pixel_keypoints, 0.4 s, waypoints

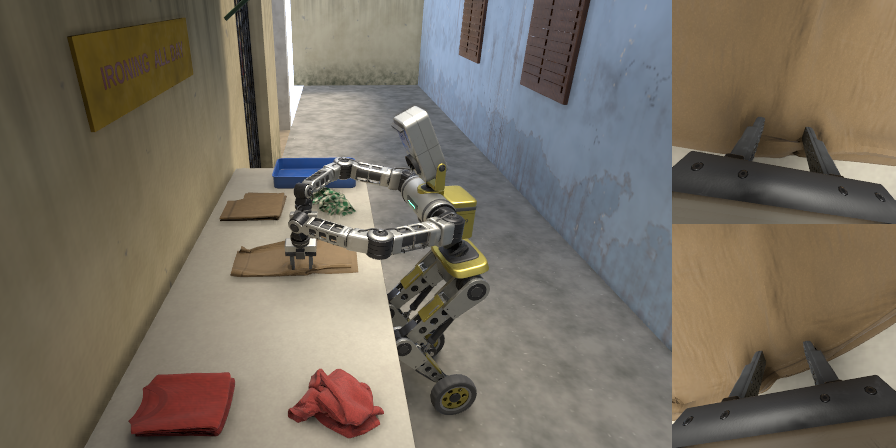R -129 70 1869, 1 97 25, -100 1 -1, 53. L -126 158 1694, -1 78 63, 100 0 1, 53. Base. Camera 923, -1 -89 -45

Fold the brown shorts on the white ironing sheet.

R467474497478516497457516497 L464519490476556490453556490 B500500500
